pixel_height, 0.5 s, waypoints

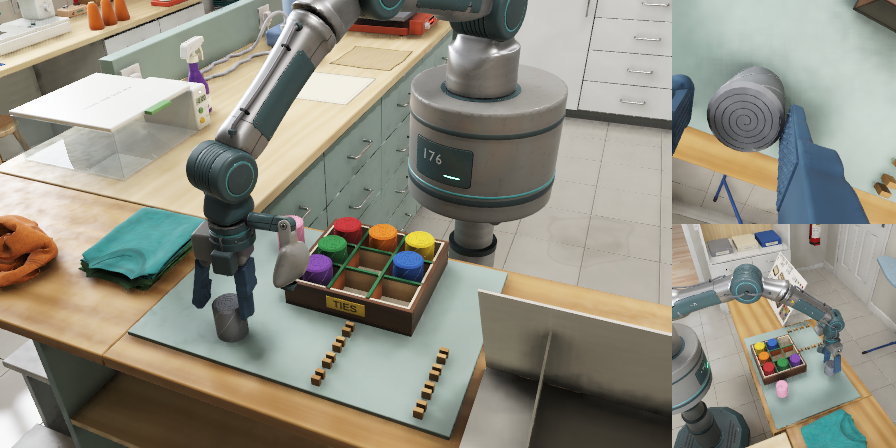R -173 635 759, 0 100 0, 96 0 -29, 64. Base. Camera 703, -2 53 85, 100 4 0

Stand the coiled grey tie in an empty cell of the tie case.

R242307069500500500479 B500500500
